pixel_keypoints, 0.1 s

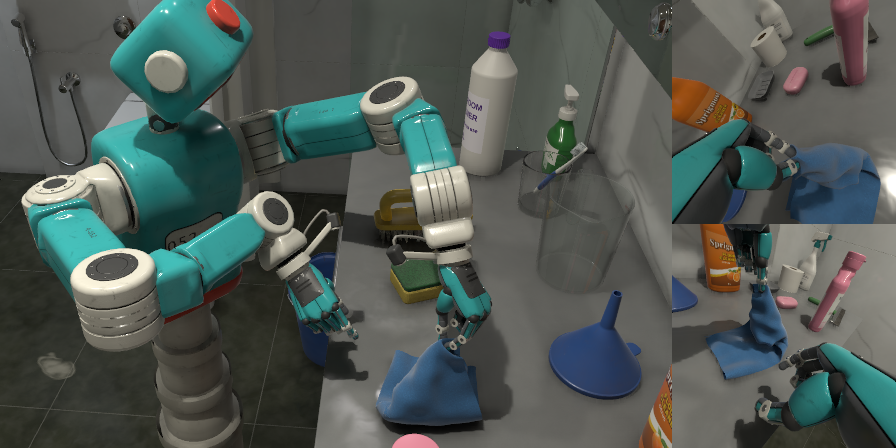R 15 122 827, 54 60 59, 25 56 -79, 22, tips 10 9 82, 10 53 83, 4 28 49, -7 27 43, -14 26 39. L 124 131 743, -27 84 47, -69 -51 51, 0, tips 8 -26 81, 11 -36 82, 4 -30 42, -6 -28 37, -14 -28 34. Camera 654, 1 -82 -58

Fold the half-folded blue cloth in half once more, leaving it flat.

R456563500507625502517663498t500500500i500500500m500500500r501501500l500500500 L646535512602658509616674509t504487495i501510496m500500500r500500500l500500500
